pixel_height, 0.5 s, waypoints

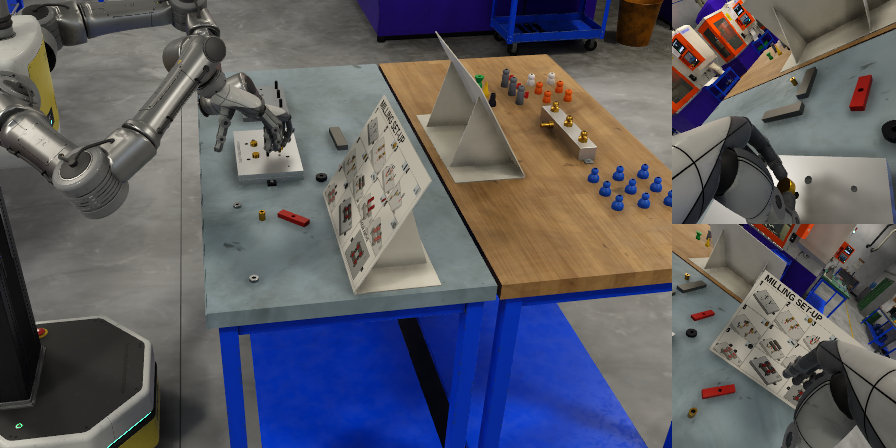R -188 775 1524, 0 100 0, 99 0 17, 104, tips 9 -10 133, 25 112 135, 7 113 135, -11 113 131. L -149 985 1909, 4 100 4, -65 5 -76, 6, tips 17 -35 122, 19 -67 124, 7 -48 70, -11 -45 62. Base. Camera 1035, 0 54 84, 100 0 0

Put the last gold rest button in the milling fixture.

R246142260 L278151038500500500494t500496499i500504498m500500500r500500500
